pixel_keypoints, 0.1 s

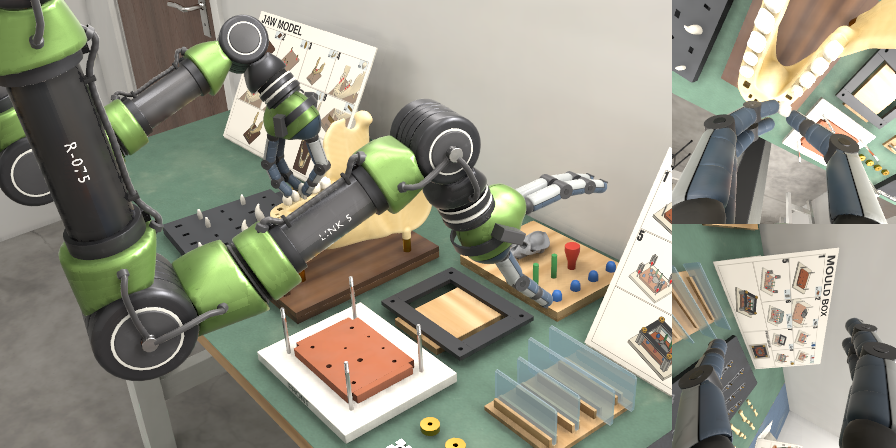R 268 20 1027, 85 18 50, 32 -92 -21, 126, tips 0 -75 146, 12 74 147, -12 74 147. L -56 -60 1368, 9 87 49, 89 15 -43, 9, tips 0 11 145, 12 -13 146, -12 -17 146. Base. Camera 809, -10 -87 -49

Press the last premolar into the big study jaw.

R649496500t500500500i500500500m500500500 L459352501474459503463456500t500495498i500507497m500500500 B500500500
